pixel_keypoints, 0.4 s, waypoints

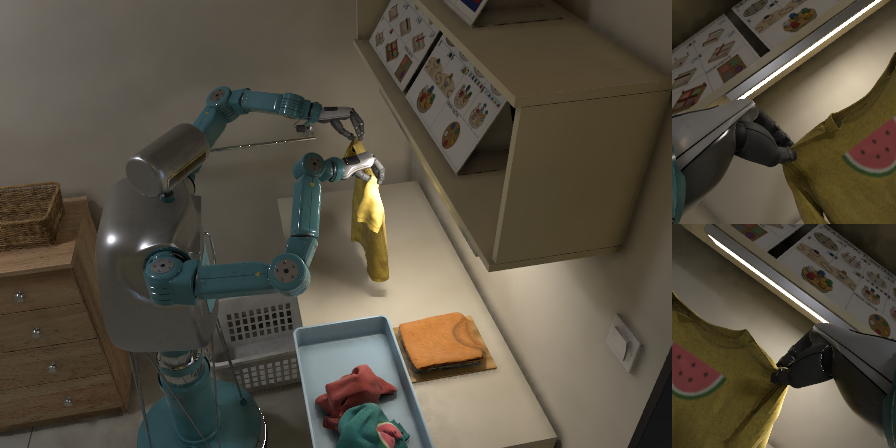R 110 -125 1688, 52 46 72, 78 -60 -19, 0, tips 15 39 126, 18 53 126, 4 48 127. L 67 -265 1879, 60 70 38, -80 53 29, 0, tips 13 -38 125, 19 -51 126, 4 -50 125. Base. Camera 1378, -3 -80 -60

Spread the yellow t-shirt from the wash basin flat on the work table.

R527400507t502523491i501484494m501493496 L506328506t504476491i501515493m501507496 B500500500
